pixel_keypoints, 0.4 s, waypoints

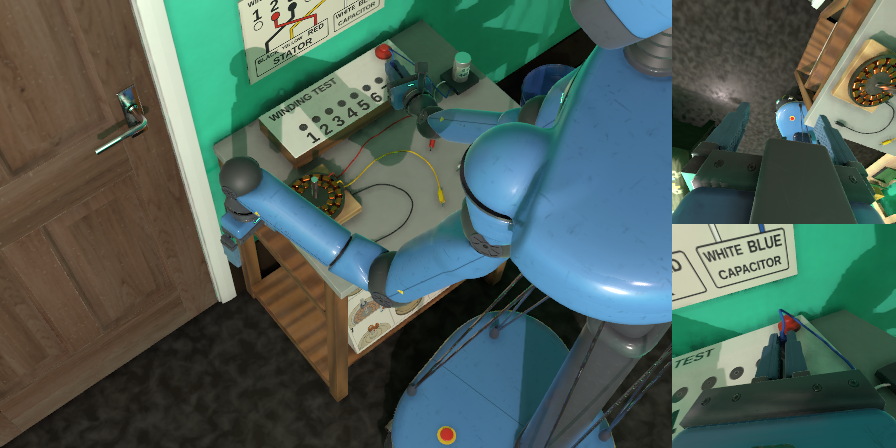R 137 -374 2083, -36 -66 66, 93 -32 18, 11. L -163 34 1696, 1 51 86, 65 -66 39, 94. Base. Camera 1675, -1 -51 -86

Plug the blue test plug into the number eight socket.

R575314506551275506558271505 L410476501436496500396554500 B500500500
